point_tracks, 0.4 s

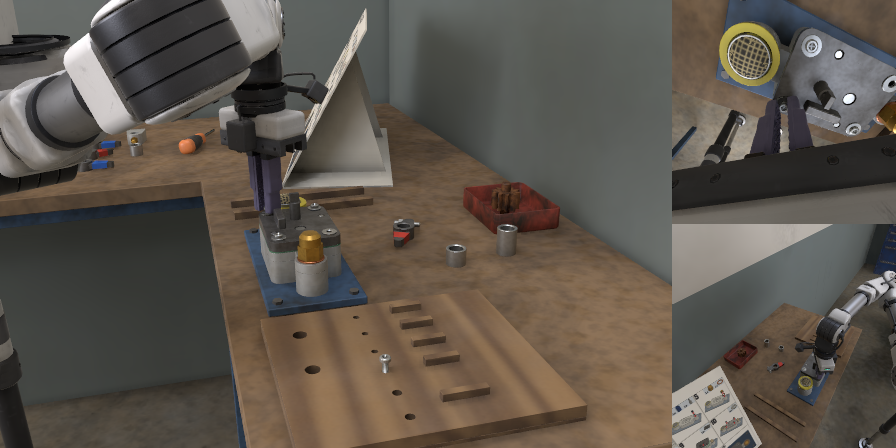R -90 -29 924, 4 93 35, 75 21 -63, 10. Base. Camera 383, -3 -93 -36
0: (259.5, 109.3, 0.882)
1: (258.5, 198.4, 0.933)
2: (274.3, 202.7, 0.915)
base: (0.000, 0.000, 0.000)

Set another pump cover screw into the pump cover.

0: (260.0, 110.2, 0.881)
1: (267.4, 198.7, 0.934)
2: (265.5, 203.8, 0.915)
